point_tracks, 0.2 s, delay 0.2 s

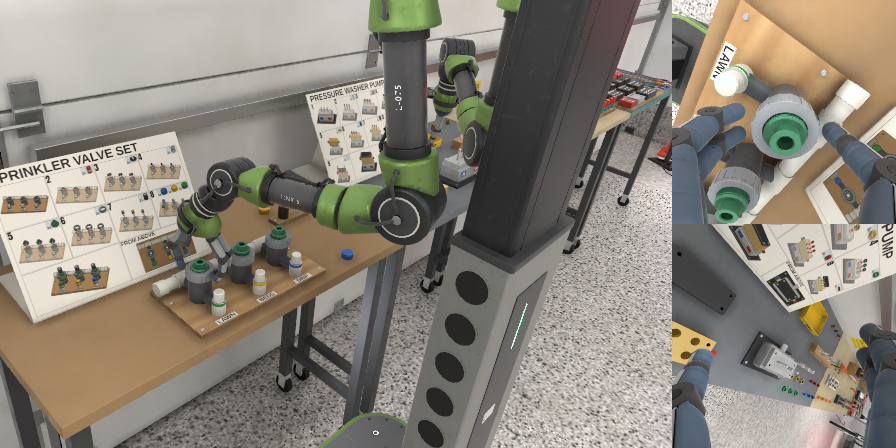R 274 -310 1639, -15 25 96, 0 -97 25, 126, tips 0 -75 146, 12 74 147, -12 74 147. L -282 92 1179, -10 86 51, -96 -22 17, 69, tips 0 44 146, 12 -42 147, -12 -42 147. Camera 792, 11 -86 -50
0: (443.8, 96.6, 1.524)
1: (430.9, 139.2, 1.621)
2: (428.8, 92.6, 1.657)
3: (0.000, -0.075, 0.146)
4: (0.012, 0.074, 0.147)
5: (-0.012, 0.074, 0.147)
10: (198.2, 217.3, 1.118)
11: (179.8, 262.1, 1.187)
12: (218.9, 272.0, 1.171)
13: (0.000, 0.044, 0.146)
14: (0.012, -0.042, 0.147)
15: (-0.012, -0.042, 0.147)

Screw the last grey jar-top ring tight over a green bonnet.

0: (443.8, 96.5, 1.524)
1: (430.9, 139.2, 1.620)
2: (428.7, 92.6, 1.657)
10: (198.5, 217.1, 1.119)
11: (177.7, 266.2, 1.174)
12: (221.3, 267.4, 1.186)
13: (0.000, 0.043, 0.146)
14: (0.012, -0.043, 0.147)
